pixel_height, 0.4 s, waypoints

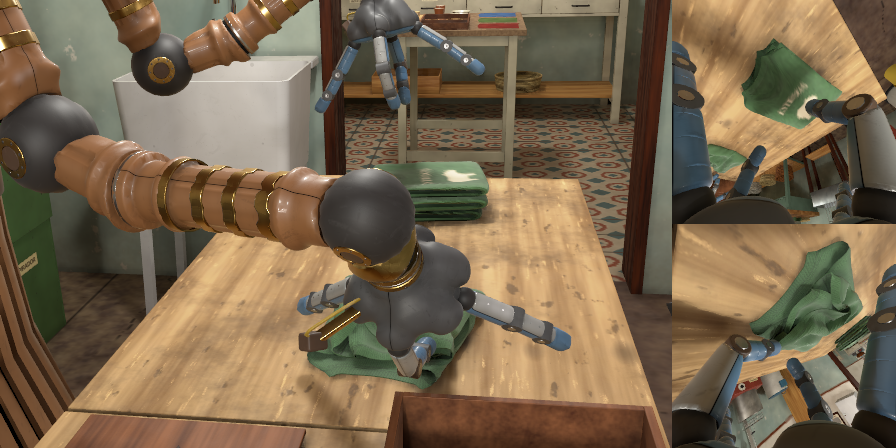R 92 438 865, 26 71 66, 25 -71 66, 19, tips 0 -20 178, 146 0 157, 0 19 177, -146 0 158. L 102 298 1489, 20 96 -19, 24 14 96, 89, tips 0 54 179, 144 0 159, 0 -54 179, -146 0 158. Camera 500, -1 34 94, 100 3 0

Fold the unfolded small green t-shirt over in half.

R409322071500493500518t500492501i500500500m500508502r500500500 L398096202500501500501t500500500i503500498m500500500r499500500
